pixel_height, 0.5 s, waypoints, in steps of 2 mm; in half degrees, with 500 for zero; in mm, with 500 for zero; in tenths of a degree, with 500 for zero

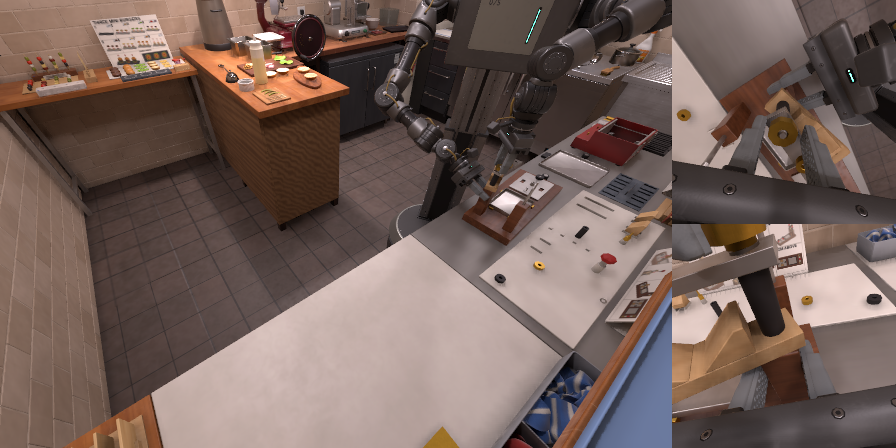R 520 603 744, 60 37 -71, -77 0 -64, 32. L 519 491 746, 1 100 0, 7 0 100, 37. Base. Camera 1580, 0 71 70, 100 0 0

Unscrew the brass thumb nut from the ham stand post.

R487193489500500500491 L500165545500627500463 B500500500
